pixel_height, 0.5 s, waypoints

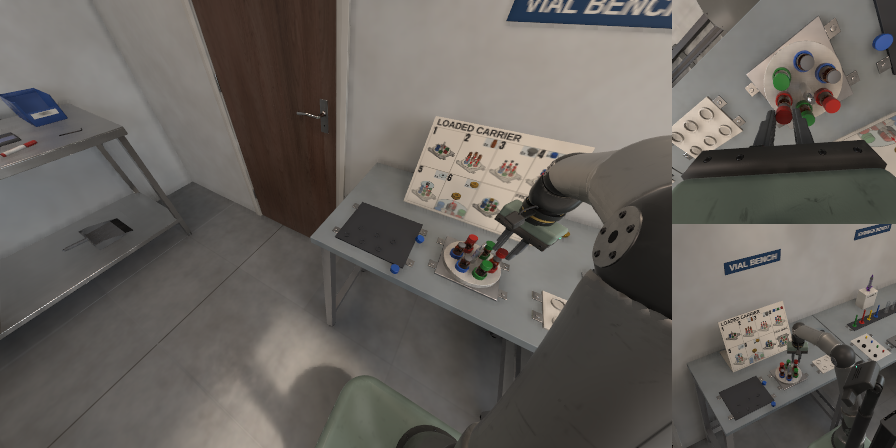R 424 452 340, 0 100 0, -48 0 88, 23. Base. Camera 557, 0 72 69, 100 0 0

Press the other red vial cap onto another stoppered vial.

R500254087500500500492 B500500500
